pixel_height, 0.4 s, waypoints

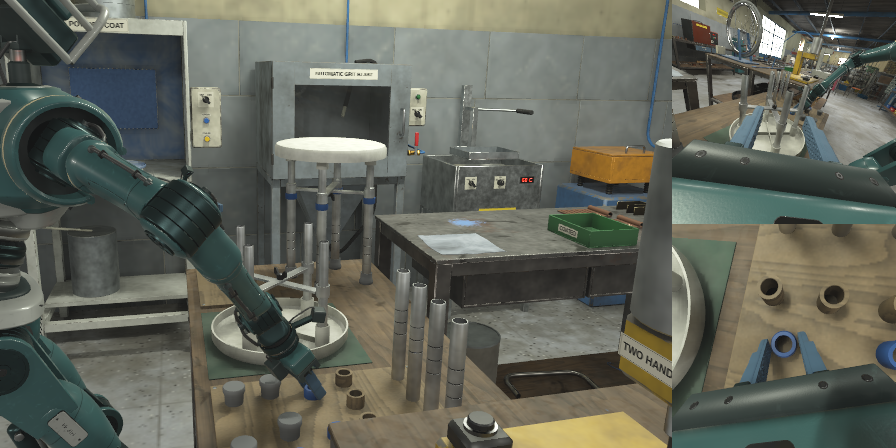R -32 587 1034, 43 85 32, 60 0 -80, 38. L -323 357 1513, 68 0 -73, -73 0 -68, 56. Base. Camera 607, 1 25 97, 100 -2 0

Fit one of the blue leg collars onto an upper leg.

R311386020500499500462 L207209250499499500500 B500500500
